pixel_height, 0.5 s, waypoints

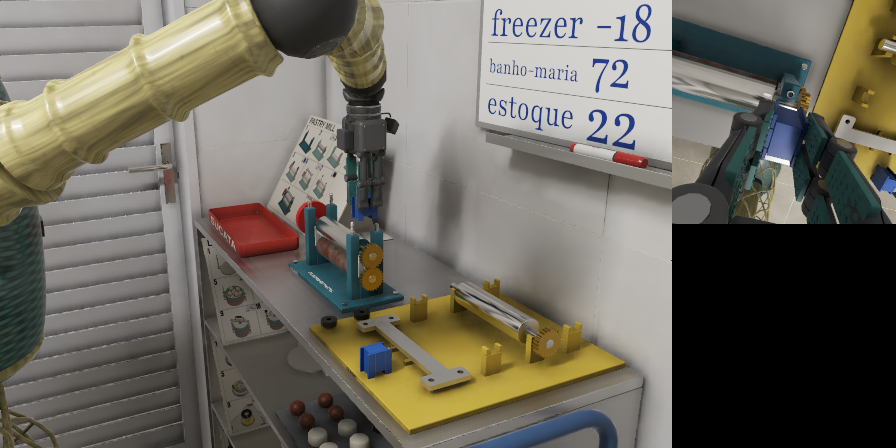R 48 329 1213, 0 100 0, 42 0 -91, 28. Base. Camera 546, -1 30 95, 100 2 0

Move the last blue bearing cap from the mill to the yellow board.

R378255164500500500490 B500500500
